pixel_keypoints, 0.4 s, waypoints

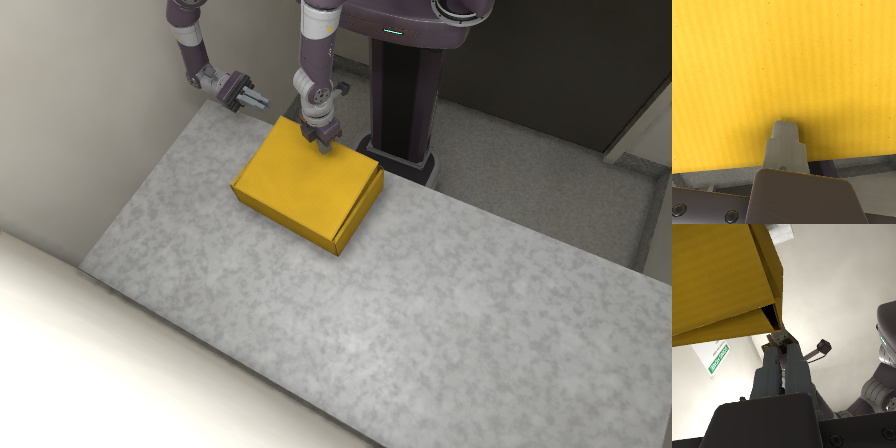R -190 -314 1154, 84 46 -28, 52 -83 18, 8. L -27 -190 1083, 9 41 91, -64 -67 36, 0. Base. Camera 1047, -8 -41 -91

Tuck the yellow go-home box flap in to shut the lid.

R393297500424330499431314501 L483344513486383513493393510 B500500500
